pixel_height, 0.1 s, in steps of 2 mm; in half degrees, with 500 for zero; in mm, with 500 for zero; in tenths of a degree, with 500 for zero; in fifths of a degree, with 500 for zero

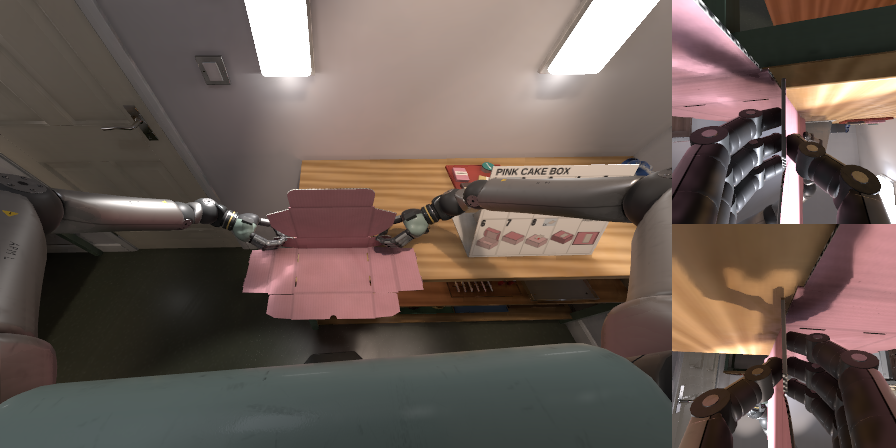R 154 623 395, -78 61 -12, 21 8 -97, 0, tips 0 -7 144, 23 8 146, 0 7 146, -23 6 146. L -181 626 391, 86 49 -11, 19 -12 97, 0, tips 0 8 143, 23 -8 146, 0 -6 146, -23 -4 145. Base. Head -4 54. Camera 1502, 0 81 59, 100 0 0

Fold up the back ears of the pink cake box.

R383239440516493498500t500528482i500479489m500483492r500489495 L279241438516507503500t500472482i500520490m500517491r500512494 B500500500
